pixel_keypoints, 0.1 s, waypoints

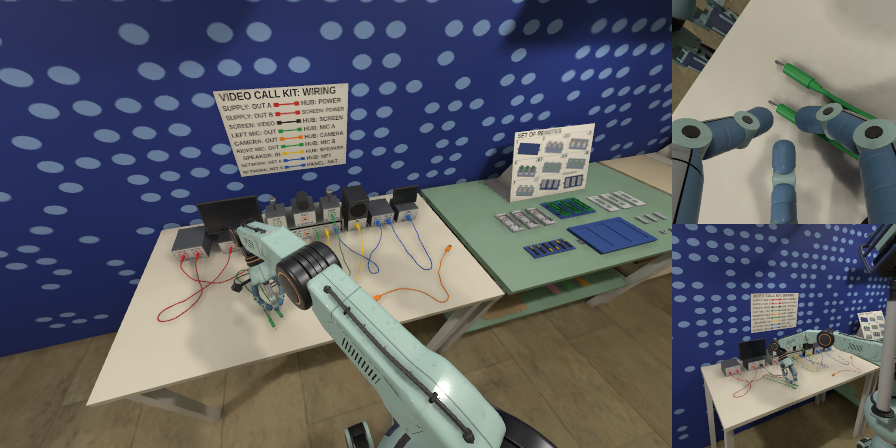R -197 261 724, 33 93 15, -40 -1 92, 20, tips 0 -18 146, 16 9 146, -16 9 147. Base. Head -14 44. Camera 731, 0 -72 -69

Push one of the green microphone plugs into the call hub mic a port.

R426574514440625521439621508t500502500i499499500m500500500 B500500500 E503502
